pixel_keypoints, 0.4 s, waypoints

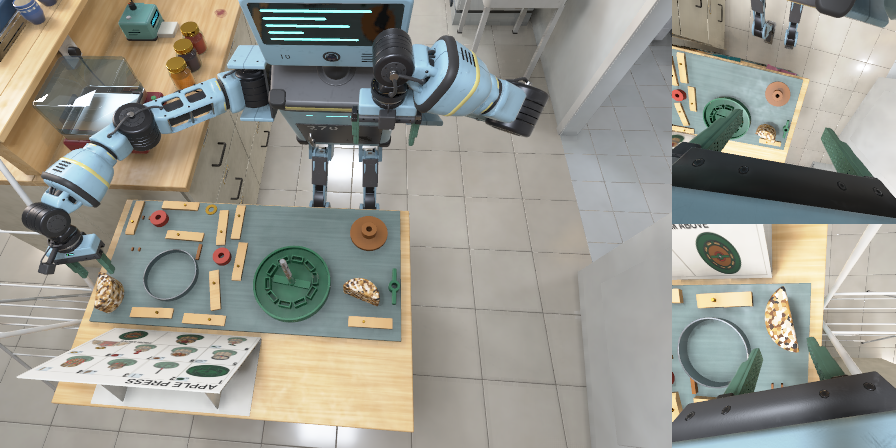R -649 128 1018, 8 66 75, -99 16 -3, 62. L 106 -190 827, 4 46 89, 100 5 -7, 110. Base. Camera 1051, -4 -45 -89

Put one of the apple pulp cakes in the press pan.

R244543528284578525255585525 L551310500 B500500500
